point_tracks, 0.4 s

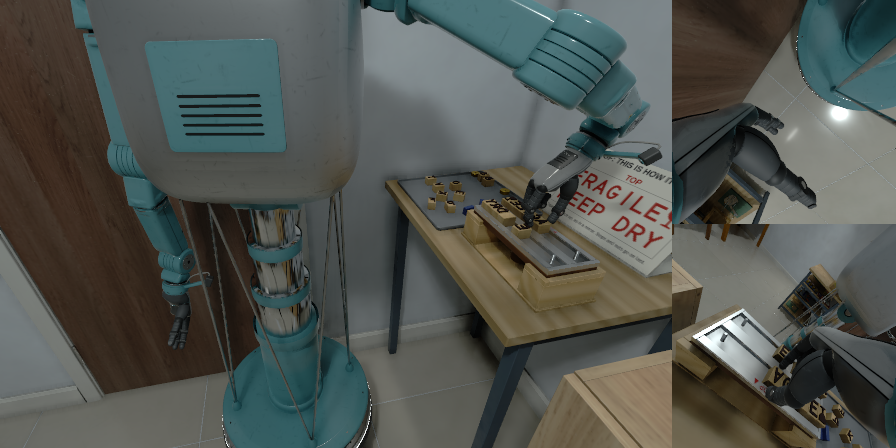R 406 -9 692, 3 85 52, -98 13 -17, 20, tips 15 22 124, 15 71 125, 6 44 72. L -415 309 906, -2 92 -40, 23 -38 -90, 96, tips 15 12 123, 21 -106 124, 4 -106 125. Base. Camera 1268, -3 -85 -52
0: (558.6, 161.2, 0.629)
1: (548.8, 217.2, 0.695)
2: (531.2, 219.8, 0.688)
3: (0.015, 0.022, 0.124)
4: (0.015, 0.071, 0.125)
5: (0.006, 0.044, 0.072)
10: (184.0, 295.7, 0.954)
11: (170.6, 340.1, 0.854)
12: (178.9, 343.6, 0.958)
13: (0.015, 0.012, 0.123)
14: (0.021, -0.106, 0.124)
15: (0.004, -0.106, 0.125)
base: (0.000, 0.000, 0.000)

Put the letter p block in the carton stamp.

0: (562.0, 147.4, 0.617)
1: (551.9, 205.7, 0.683)
2: (533.9, 208.3, 0.676)
4: (0.015, 0.070, 0.125)
5: (0.006, 0.044, 0.074)
